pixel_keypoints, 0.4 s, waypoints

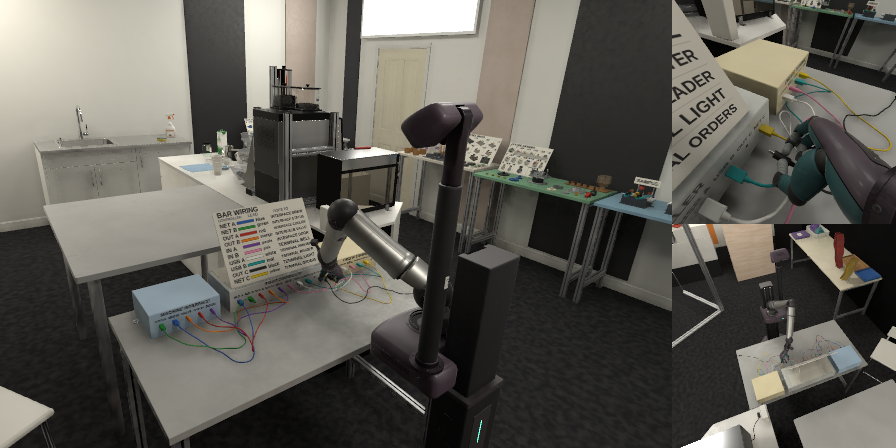R -49 239 1797, -42 70 57, 70 -14 70, 1, tips 18 34 106, 19 56 107, 7 45 62, -10 43 56, -22 42 50. Base. Camera 901, 4 -94 -34

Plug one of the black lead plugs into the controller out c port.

R492556516484587515485586510t501513493i503487491m500500500r500500500l500500500 B500500500
